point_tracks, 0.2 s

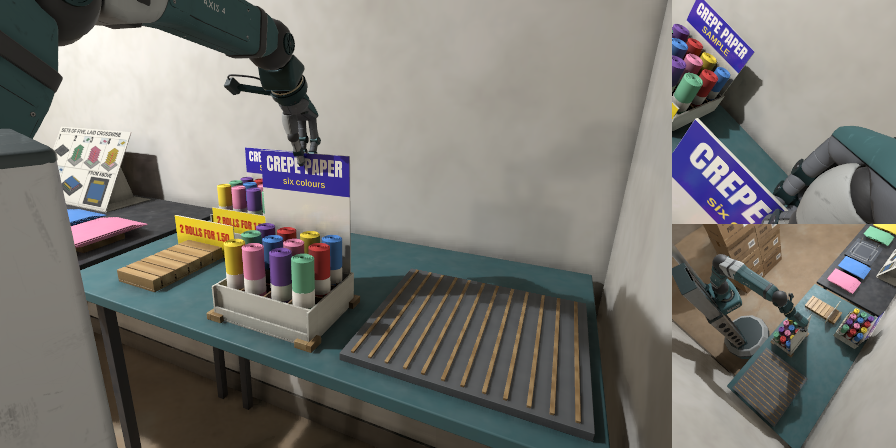R -67 -131 844, 3 93 37, 39 -36 85, 0, tips 14 41 124, 20 54 125, 3 53 125. Base. Camera 432, 0 -95 -32
0: (297.4, 94.0, 0.799)
1: (299.0, 158.1, 0.835)
2: (303.6, 155.8, 0.852)
3: (0.014, 0.041, 0.124)
4: (0.020, 0.054, 0.125)
5: (0.003, 0.053, 0.125)
base: (0.000, 0.000, 0.000)

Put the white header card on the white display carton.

0: (297.6, 95.7, 0.800)
1: (299.0, 159.6, 0.836)
2: (303.7, 157.3, 0.853)
3: (0.015, 0.061, 0.116)
4: (0.020, 0.040, 0.119)
5: (0.004, 0.045, 0.121)
